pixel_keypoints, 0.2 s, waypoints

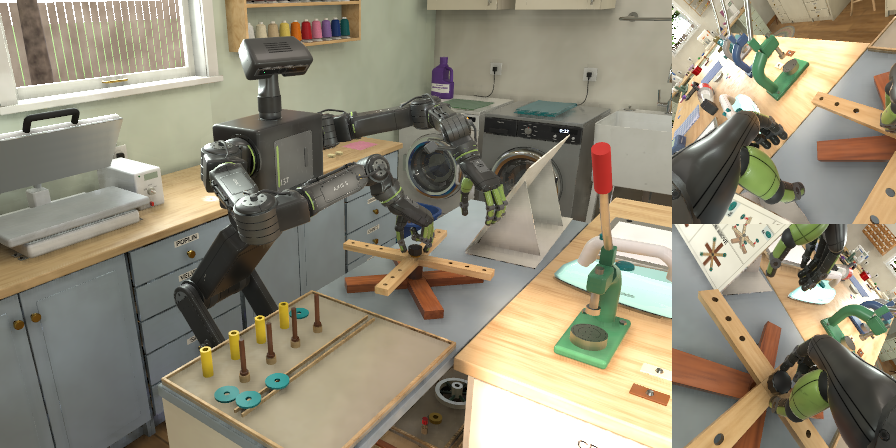R 190 56 1398, 1 93 36, 100 2 -9, 23, tips 13 21 125, 16 73 126, 6 43 74, -10 40 65, -21 40 59. L 350 -22 1438, 2 93 36, -57 -29 77, 65, tips 15 -7 125, 21 -86 125, 4 -86 126, -12 -87 122, -27 -89 109. Base. Camera 663, -2 -93 -36

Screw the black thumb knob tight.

R579463500571533500585533500t502507499i499494499m500500501r500500501l500499500 L643416500626478502654494498t500500500i500500500m500499499r500500500l499500500 B500500500
